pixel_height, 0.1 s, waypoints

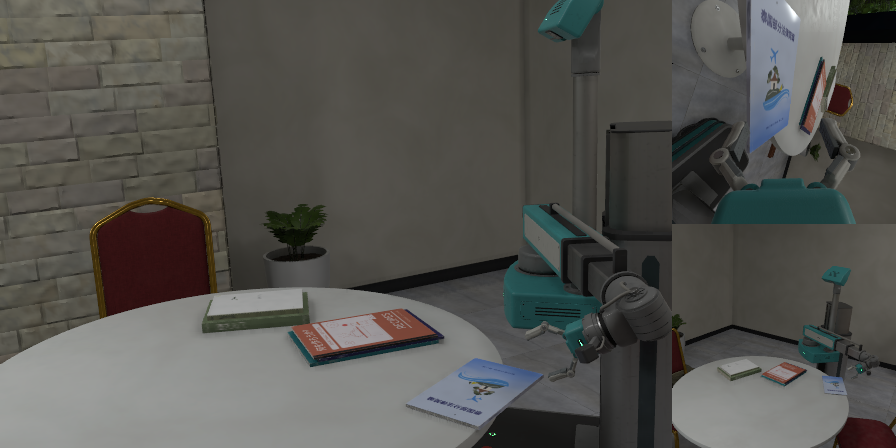R 320 495 1134, -81 47 34, -44 -88 18, 70. Camera 573, -1 20 98, 100 6 0

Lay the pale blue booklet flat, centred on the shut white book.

R537393010500500501500
